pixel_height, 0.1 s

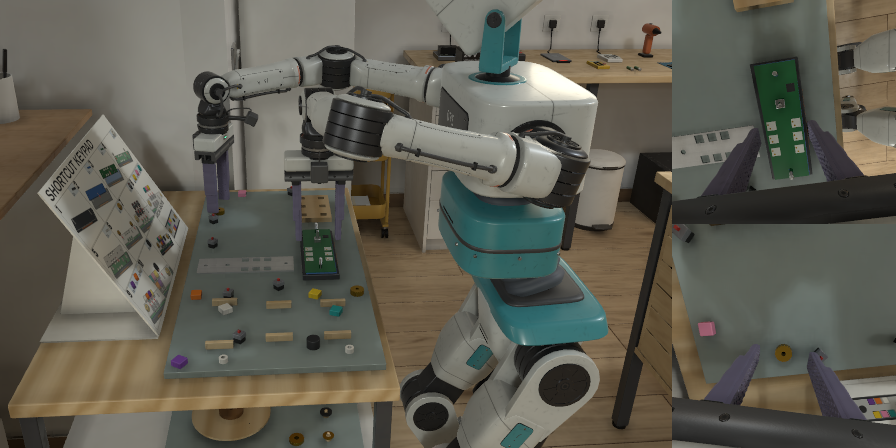R -260 608 1432, 0 100 1, -18 0 -98, 66. L -29 585 1219, 0 100 0, 100 0 7, 66. Base. Camera 653, 0 42 91, 100 -1 0

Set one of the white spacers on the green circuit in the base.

L319229082500500500500 B500500500
